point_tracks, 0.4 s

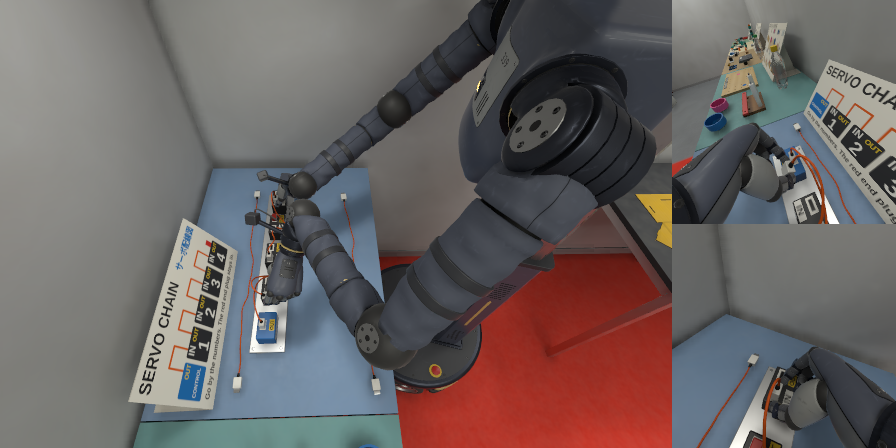R -185 -82 1009, -43 54 73, -3 -81 59, 15, tips 15 26 124, 15 67 126, 7 43 69, -10 41 61, -21 40 56. L -164 169 748, -42 54 73, -2 -81 59, 6, tips 14 -32 124, 15 -62 126, 7 -45 64, -10 -43 57, -22 -42 52. Base. Camera 1560, 2 -59 -81
0: (289.6, 173.0, 0.922)
1: (277.1, 201.6, 0.999)
2: (278.0, 193.4, 1.019)
3: (0.015, 0.026, 0.124)
4: (0.015, 0.067, 0.126)
5: (0.007, 0.043, 0.069)
6: (-0.010, 0.041, 0.061)
7: (-0.021, 0.040, 0.056)
10: (281.5, 272.3, 0.661)
11: (267.0, 288.9, 0.756)
12: (265.9, 299.1, 0.740)
13: (0.014, -0.032, 0.124)
14: (0.015, -0.062, 0.126)
15: (0.007, -0.045, 0.064)
16: (-0.010, -0.043, 0.057)
17: (-0.022, -0.042, 0.052)
base: (0.000, 0.000, 0.000)

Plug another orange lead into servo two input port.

0: (289.4, 172.5, 0.920)
1: (276.9, 201.2, 0.997)
2: (277.8, 193.1, 1.017)
3: (0.016, 0.025, 0.124)
4: (0.016, 0.067, 0.126)
5: (0.007, 0.043, 0.073)
6: (-0.010, 0.039, 0.064)
7: (-0.021, 0.039, 0.059)
10: (281.4, 272.4, 0.661)
11: (266.8, 290.1, 0.754)
12: (266.0, 298.0, 0.742)
13: (0.015, -0.041, 0.122)
14: (0.016, -0.052, 0.123)
17: (-0.021, -0.042, 0.052)
